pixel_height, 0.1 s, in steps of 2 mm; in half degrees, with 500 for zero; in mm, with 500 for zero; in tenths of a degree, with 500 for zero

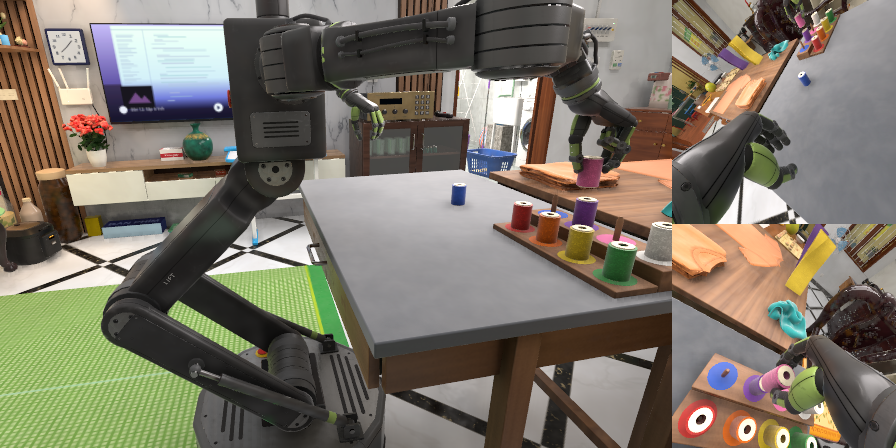R 469 146 704, 0 100 0, 100 0 7, 29, tips 16 24 124, 24 69 125, 6 68 125, -10 43 56, -22 41 51. L 94 147 1249, 8 100 -4, -86 9 50, 30, tips 15 -25 124, 21 -69 126, 4 -69 125, -12 -69 122, -28 -72 109. Base. Camera 1041, -1 33 94, 100 2 0

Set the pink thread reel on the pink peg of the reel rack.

R609169447500503500485t501508498i500495500m500497499r499500500l500500500 L366135447500500500499t500500500i500500500m500501500r500501500l500500500 B500500500
